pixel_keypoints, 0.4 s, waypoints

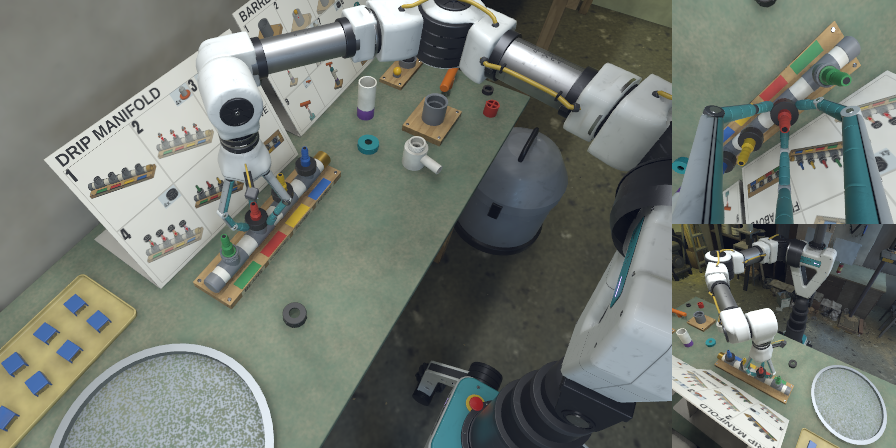R -149 -13 915, -1 57 82, -97 -22 14, 37, tips 0 -25 199, 23 13 199, -21 13 199. Base. Camera 827, 1 -57 -82

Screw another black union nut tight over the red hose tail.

R412428501424502493417477509t500513497i483491495m517491495 B500500500
